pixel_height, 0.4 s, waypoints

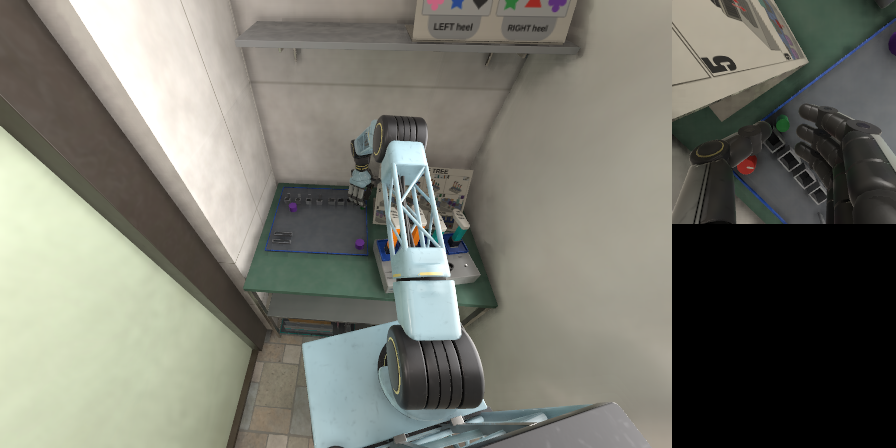R 139 876 890, 10 98 -16, -69 -4 -73, 33, tips 0 -29 175, 30 28 178, 0 27 178, -30 27 178. Base. Camera 952, 0 77 64, 100 0 0

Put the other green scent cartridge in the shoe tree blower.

R362202046501500501501t500500500i500501500m500500500r500501500 B500500500
